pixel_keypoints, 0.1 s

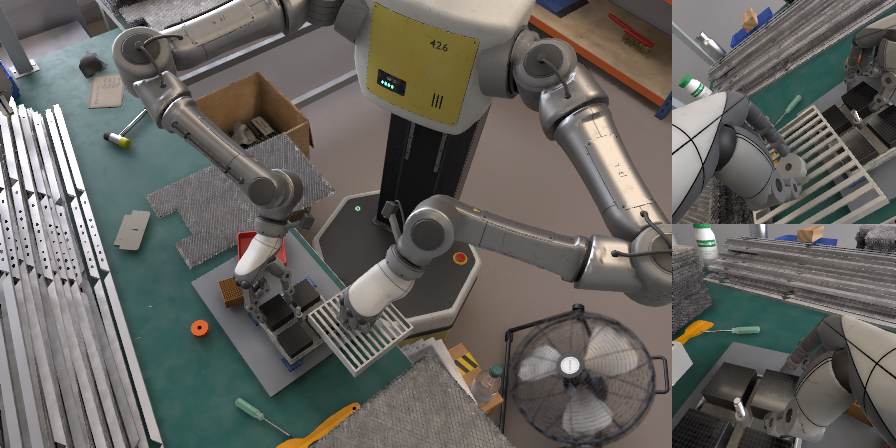R -121 164 1073, 30 84 44, -80 48 -36, 30, tips 13 18 134, 17 78 136, 7 48 68, -11 46 60. L 43 164 971, -3 57 82, 80 -48 37, 16, tips 15 -27 134, 17 -71 135, 7 -48 68, -11 -47 60. Base. Camera 1026, 2 -58 -82

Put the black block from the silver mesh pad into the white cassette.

R413550503444618500429632506t501513498i501487497m500500500r500500500 L528588500529632497518643503t500482495i502518495m500501501r500501500 B500500500
